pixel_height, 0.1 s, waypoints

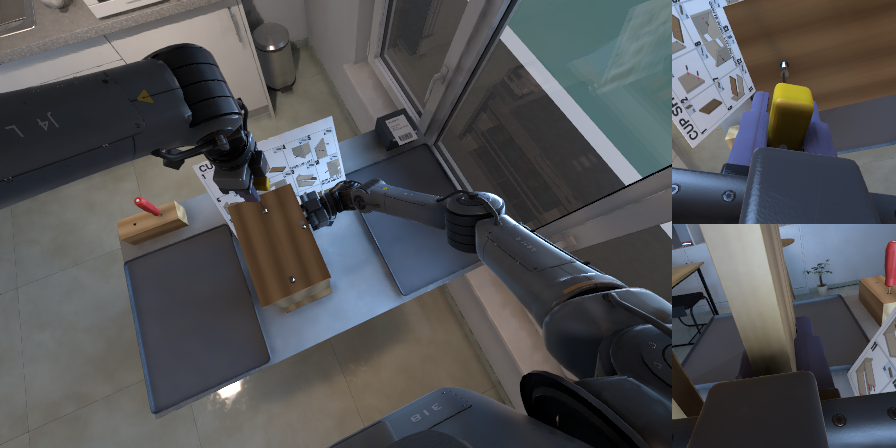R -149 743 258, -91 -1 -41, -41 0 91, 20. L -165 517 252, 0 100 -1, -4 -1 -100, 26. Base. Camera 964, 0 94 33, 100 0 0

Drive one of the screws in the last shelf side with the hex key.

R280223221501499500480 L253190440501578500474 B501500500
